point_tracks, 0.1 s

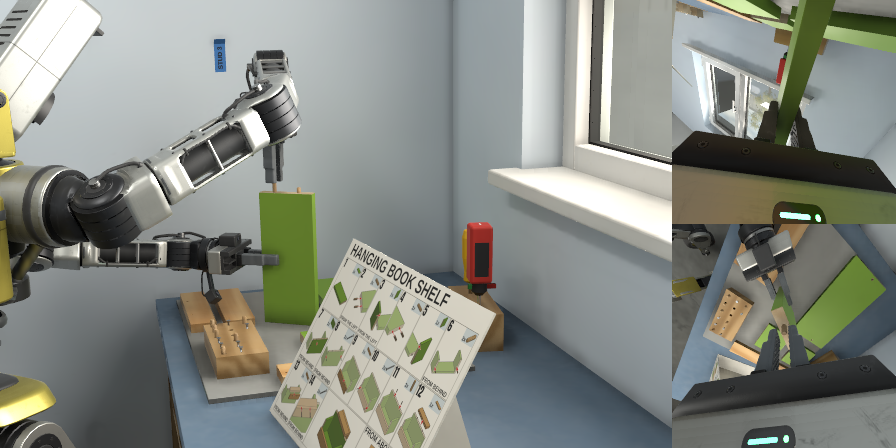R -119 -93 1836, 2 98 22, 45 -21 87, 14. L -119 67 1874, 95 3 -32, 31 -22 92, 18. Base. Camera 613, -3 -98 -22
0: (270.8, 112.7, 1.809)
1: (268.7, 176.4, 1.821)
2: (277.5, 173.5, 1.851)
10: (219.0, 254.7, 1.912)
11: (277.9, 254.7, 1.891)
12: (270.8, 259.5, 1.857)
base: (0.000, 0.000, 0.000)

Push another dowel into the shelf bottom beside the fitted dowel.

0: (270.7, 109.0, 1.808)
1: (268.5, 172.8, 1.820)
2: (277.4, 170.0, 1.849)
10: (219.0, 255.1, 1.912)
11: (276.3, 256.4, 1.884)
12: (272.5, 258.9, 1.865)
